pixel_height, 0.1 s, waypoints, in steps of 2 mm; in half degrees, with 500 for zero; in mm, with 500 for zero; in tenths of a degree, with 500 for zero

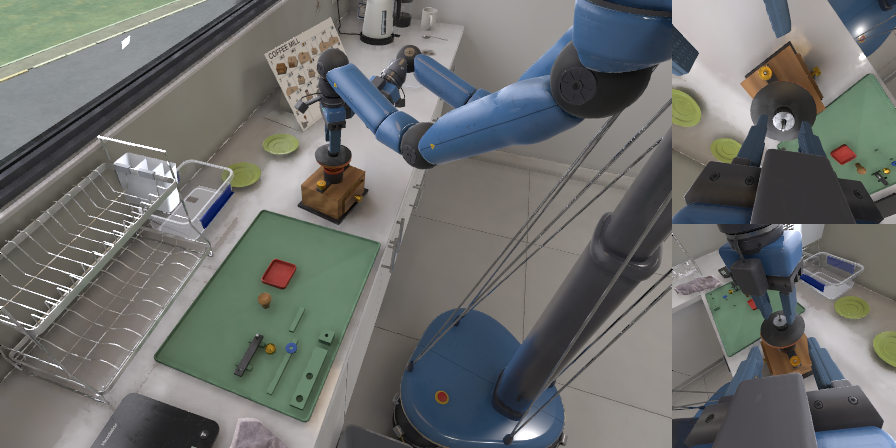R 74 640 1055, -64 51 -58, -67 1 74, 64. L -4 673 977, 0 100 0, 23 1 -97, 44. Base. Camera 1737, 1 71 70, 100 -1 0

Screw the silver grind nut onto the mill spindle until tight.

R353120546499485502492 L331142533500488500482 B500500500
